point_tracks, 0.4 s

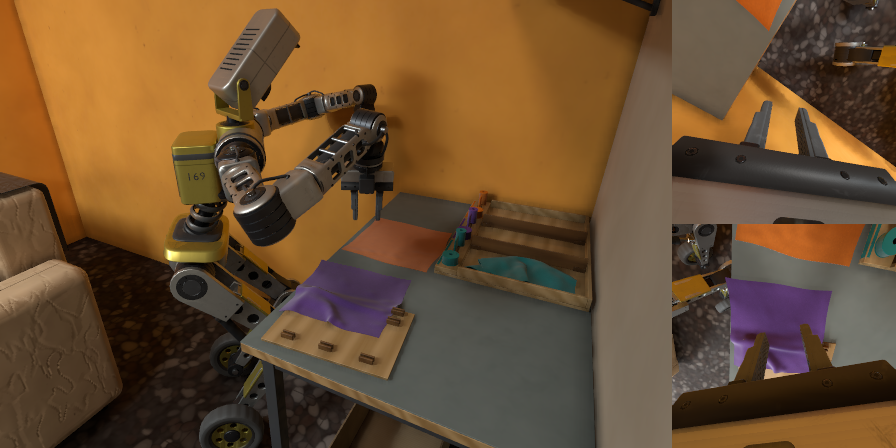R 70 -23 939, 3 83 55, 100 3 -9, 40. L 92 -216 1375, 1 90 43, -100 -2 8, 30. Base. Camera 1321, -1 -90 -44
0: (366.5, 165.2, 0.872)
1: (352.6, 212.6, 0.942)
2: (378.8, 213.3, 0.936)
10: (363.1, 122.3, 1.323)
11: (355.0, 158.3, 1.377)
12: (370.0, 158.5, 1.373)
base: (0.000, 0.000, 0.000)

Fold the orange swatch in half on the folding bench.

0: (366.3, 165.4, 0.872)
1: (352.3, 212.9, 0.941)
2: (378.6, 213.5, 0.936)
10: (363.2, 122.3, 1.323)
11: (355.0, 158.4, 1.377)
12: (370.0, 158.6, 1.373)
base: (0.022, -0.003, -0.223)
